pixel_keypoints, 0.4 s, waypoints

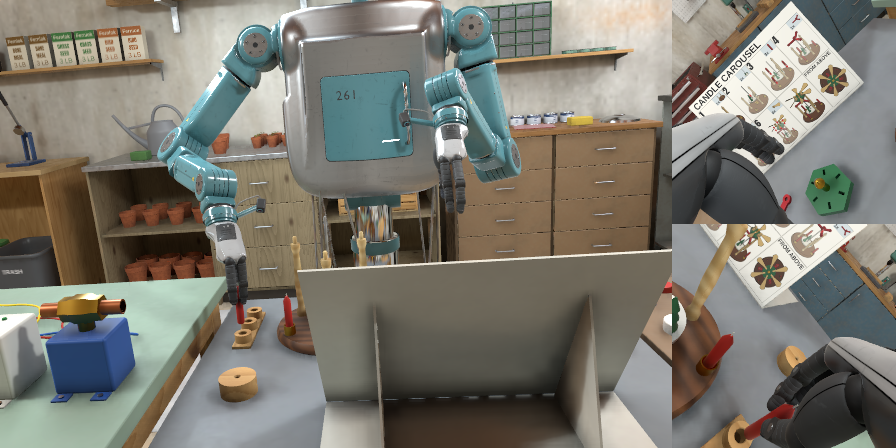R -182 133 1047, 8 97 24, 23 22 -95, 6, tips 16 36 124, 21 58 125, 4 56 125. L 210 -47 1039, 8 97 25, 5 -25 97, 96, tips 15 12 123, 21 -106 124, 4 -106 125. Base. Camera 469, -8 -97 -25

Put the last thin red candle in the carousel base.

R394502496401591494402597500t500506498i499496498m500497499 L609364500
